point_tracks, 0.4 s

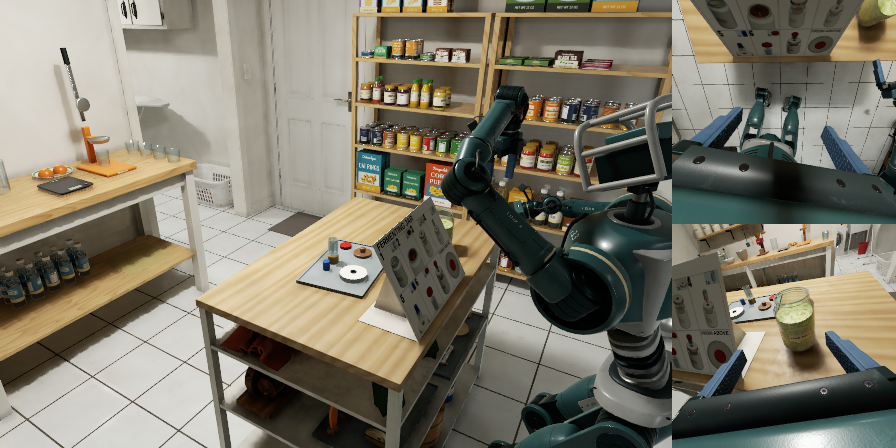R 545 -19 1659, -91 21 35, 25 -40 88, 110. L 430 -119 1228, 1 91 42, 71 -30 63, 110. Base. Camera 840, -1 -91 -42
0: (522.8, 210.2, 1.617)
1: (488.2, 225.0, 1.602)
2: (486.6, 210.7, 1.717)
10: (504.1, 133.2, 1.178)
11: (509.2, 172.4, 1.269)
12: (484.9, 184.0, 1.187)
base: (0.000, 0.000, 0.000)

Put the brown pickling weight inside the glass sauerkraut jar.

0: (515.9, 220.6, 1.629)
1: (478.2, 229.8, 1.627)
2: (482.7, 216.2, 1.736)
10: (504.1, 133.2, 1.178)
11: (509.1, 172.4, 1.269)
12: (484.9, 184.0, 1.187)
